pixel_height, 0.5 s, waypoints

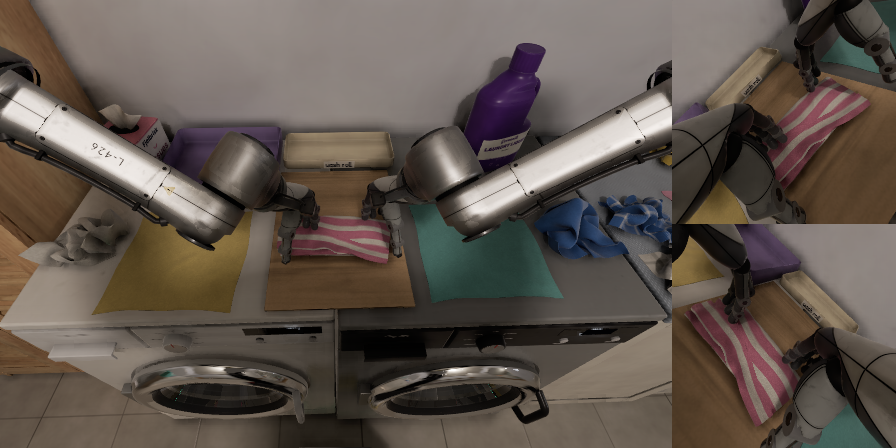R 87 483 401, 0 99 -15, -32 14 94, 99, tips 9 -6 133, 25 109 136, 7 109 135, -11 110 132. L -67 480 379, 0 99 -17, -32 -16 -93, 84, tips 10 -1 134, 25 -101 136, 6 -101 135, -11 -102 131. Base. Head 0 49. Camera 552, 0 75 66, 100 0 0

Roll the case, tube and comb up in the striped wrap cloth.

R380233061t500501501i500500500m500500500r500500500 L299238072500500500501t500500500i500501500m500500500r500500500 B500500500
